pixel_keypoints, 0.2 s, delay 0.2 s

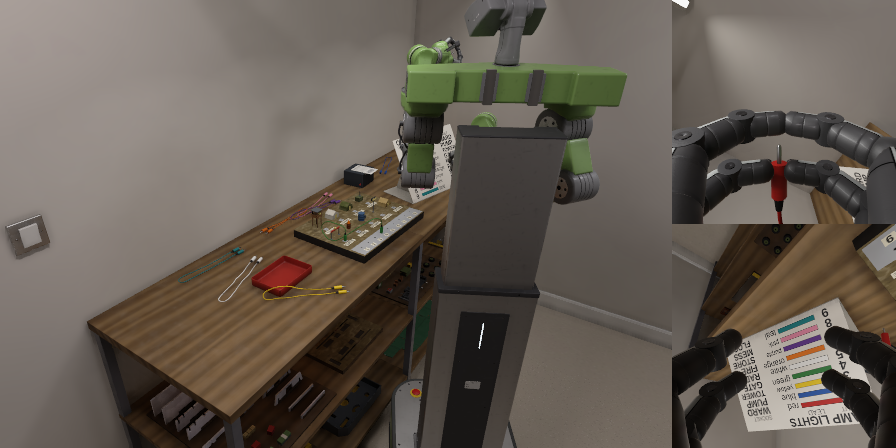R 505 -234 1872, -6 46 89, -99 5 -10, 59, tips 18 -38 146, 18 37 146, -18 37 146, -18 -38 147. L 456 -653 1790, 65 -33 68, 39 92 6, 0, tips 18 6 132, 18 -5 132, -18 -14 129, -18 8 129. Base. Camera 921, 0 -89 -47

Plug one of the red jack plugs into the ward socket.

R634384500635411500614412500t500501501i500500500m500500500r500500500 L623249469643244462642236462t500490493i500515489m500510495r500490494 B500500500
